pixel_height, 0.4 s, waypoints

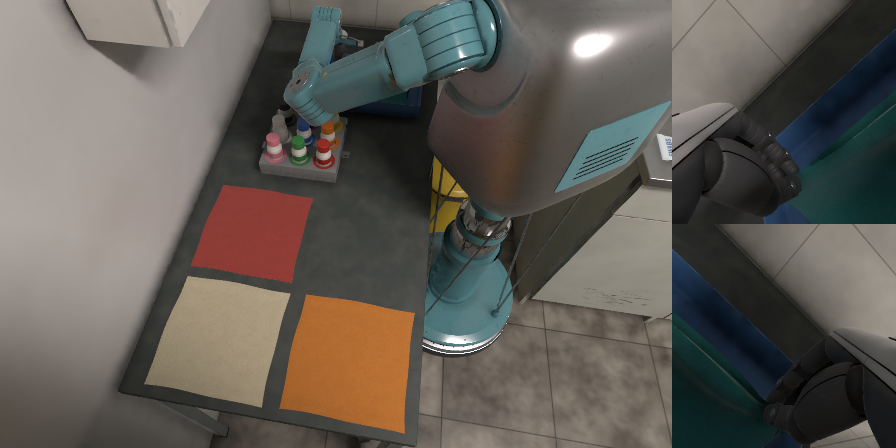R 192 804 1037, 1 100 -1, 16 1 99, 0, tips 16 41 123, 20 54 124, 3 49 124. L 6 805 1068, 0 100 -1, -15 -1 -99, 2, tips 16 -46 122, 20 -60 125, 4 -66 123. Base. Camera 885, 0 84 54, 100 0 0

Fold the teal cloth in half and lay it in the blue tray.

R402072053500500500500t502517493i501489496m501494497 L339065054500500500498t502488494i500512496m500500500 B500500500
